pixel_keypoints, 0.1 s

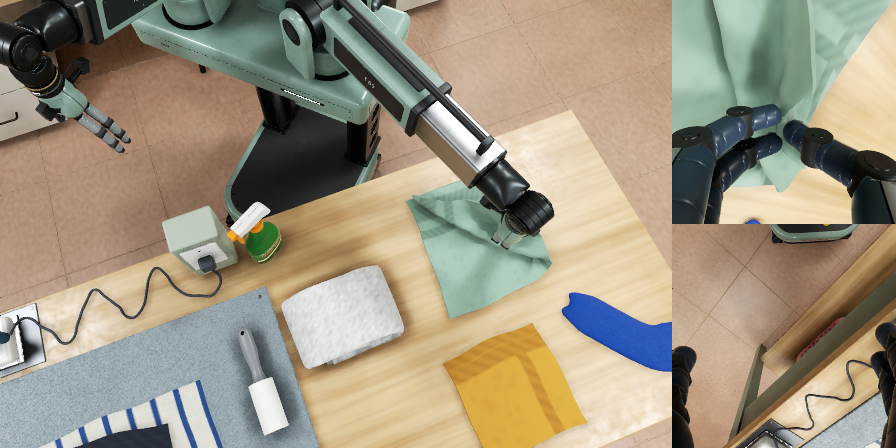R -488 -188 1006, 2 34 94, 91 38 -16, 126, tips 0 -75 146, 12 74 147, -12 74 147. L 380 8 1105, 20 11 97, 59 -81 -3, 0, tips 0 8 142, 12 -10 145, -12 -8 145. Camera 2008, -2 -34 -94

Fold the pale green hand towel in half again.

R222305500225338500286377500 L664527480665519480661526481t500481489i500519491m500517492
